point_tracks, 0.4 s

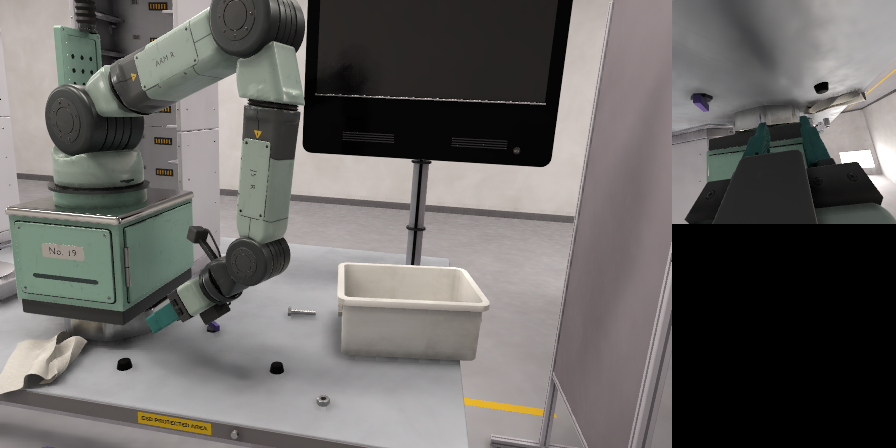R -282 155 828, -75 48 45, -41 20 -89, 44. Camera 426, 4 -97 -24
0: (212.7, 285.7, 0.773)
1: (179.8, 308.8, 0.856)
2: (152.6, 322.9, 0.799)

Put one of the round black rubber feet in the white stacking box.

0: (192.4, 288.2, 0.739)
1: (161.7, 320.5, 0.817)
2: (133.6, 336.6, 0.758)
